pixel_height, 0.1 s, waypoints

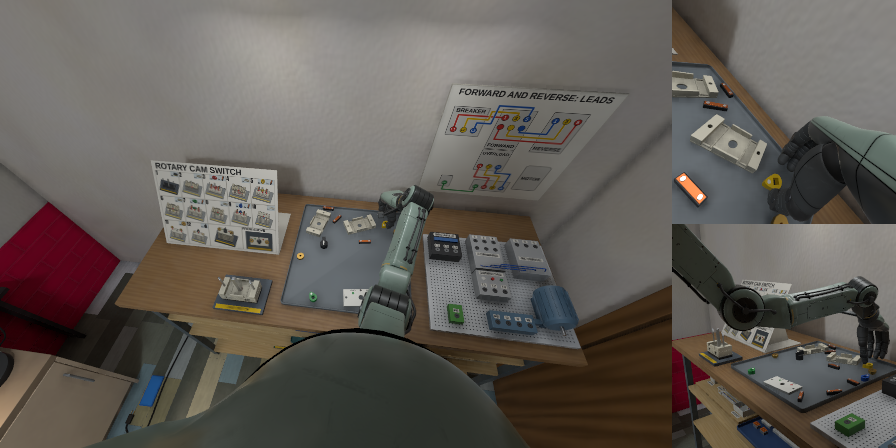R 188 802 643, 0 100 0, -18 0 98, 39, tips 19 27 148, 27 85 150, 5 85 150, -16 86 146. Base. Camera 833, 0 79 61, 100 0 0

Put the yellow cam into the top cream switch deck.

R385219024500500500499t500500500i500500500m500501500r500500500 B501500500
